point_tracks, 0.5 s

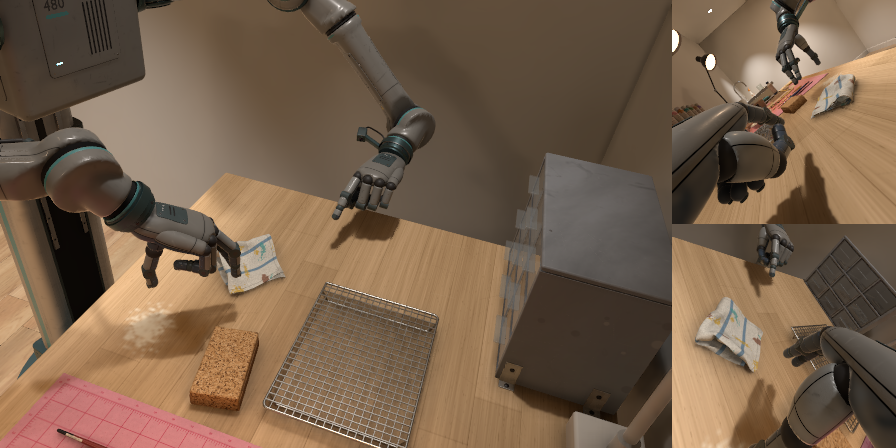R -200 68 755, -4 79 61, 96 -15 25, 93, tips 15 -9 122, 24 103 119, 6 105 123, -9 30 77, -19 32 70. L 34 -10 969, -31 94 16, 35 -4 94, 0, tips 32 -78 94, 29 -110 116, 5 -29 74, -8 -26 68, -19 -29 65. Camera 603, 9 -79 -60
0: (181.5, 201.6, 0.682)
1: (151.3, 278.2, 0.741)
2: (233.5, 264.4, 0.769)
3: (0.015, -0.009, 0.122)
4: (0.024, 0.103, 0.119)
5: (0.006, 0.105, 0.123)
6: (-0.009, 0.030, 0.077)
7: (-0.019, 0.032, 0.070)
10: (375.3, 153.8, 0.951)
11: (355.5, 217.2, 0.979)
12: (352.0, 217.5, 0.960)
13: (0.032, -0.078, 0.094)
14: (0.029, -0.110, 0.116)
15: (0.005, -0.029, 0.074)
16: (-0.008, -0.026, 0.068)
17: (-0.019, -0.029, 0.065)

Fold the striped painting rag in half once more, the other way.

0: (226.0, 182.5, 0.739)
1: (204.9, 247.9, 0.810)
2: (256.4, 250.5, 0.813)
3: (0.015, 0.013, 0.122)
4: (0.024, 0.082, 0.123)
5: (0.006, 0.084, 0.123)
6: (-0.009, 0.031, 0.078)
7: (-0.018, 0.032, 0.070)
13: (0.033, -0.078, 0.094)
15: (0.005, -0.028, 0.074)
17: (-0.018, -0.029, 0.065)
